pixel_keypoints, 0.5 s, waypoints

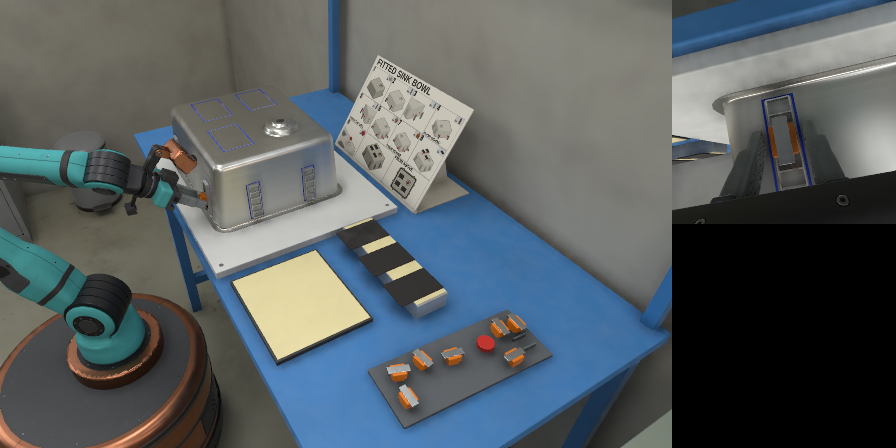R -341 -61 1242, 69 23 69, -50 -54 67, 36. Base. Camera 794, 0 -78 -63

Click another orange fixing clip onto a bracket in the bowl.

R304446489 B500500500
